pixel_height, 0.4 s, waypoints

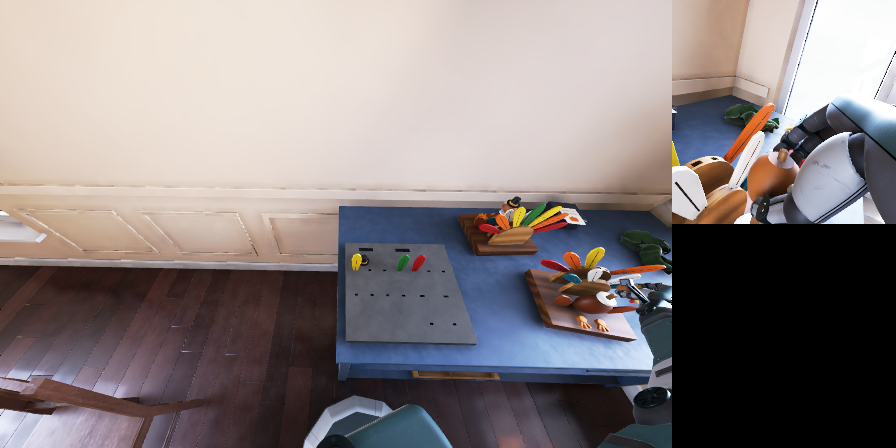R 892 644 279, 26 80 53, 93 -35 8, 42, tips 15 18 124, 21 75 126, 3 74 125. Base. Head 70 50. Camera 855, 0 77 64, 100 0 0

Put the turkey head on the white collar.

R627290196499499499485t501514498i499491499m501495499 B500500500
